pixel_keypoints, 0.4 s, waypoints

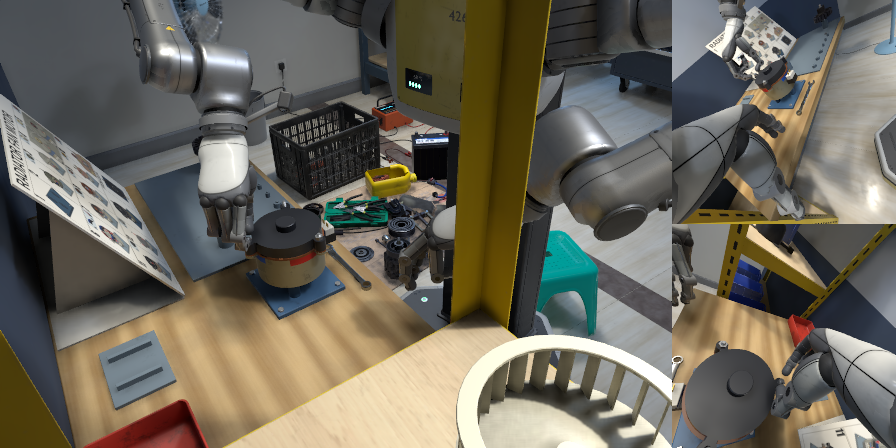R -128 21 775, 8 82 56, -2 57 -82, 7, tips 17 34 122, 18 68 124, 7 46 80, -11 44 71. L 163 76 727, 9 82 57, 97 5 -22, 104, tips 9 10 133, 26 -112 134, 7 -112 135, -11 -43 71. Base. Camera 553, -8 -82 -56

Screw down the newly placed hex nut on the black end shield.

R394410500411514497409527504t501504500i501495500m500500500r500500500 L624471500667587501576577499t500500501i500500500m500499500r500500500 B500500500
